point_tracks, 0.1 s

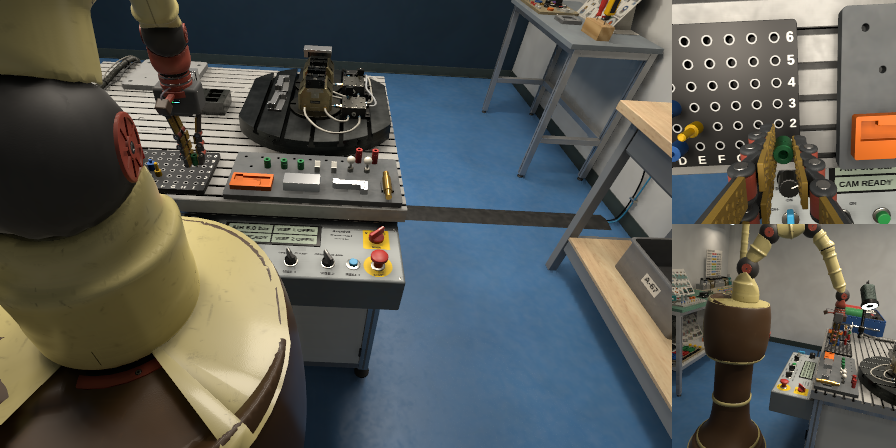R -341 -164 934, -4 73 68, 100 4 0, 16. Base. Camera 1505, 4 -74 -67
0: (182.2, 108.8, 0.852)
1: (186.3, 154.9, 0.934)
2: (201.1, 155.6, 0.934)
base: (0.000, 0.000, 0.000)

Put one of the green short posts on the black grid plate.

0: (171.1, 111.8, 0.845)
1: (179.0, 158.2, 0.926)
2: (187.4, 158.6, 0.927)
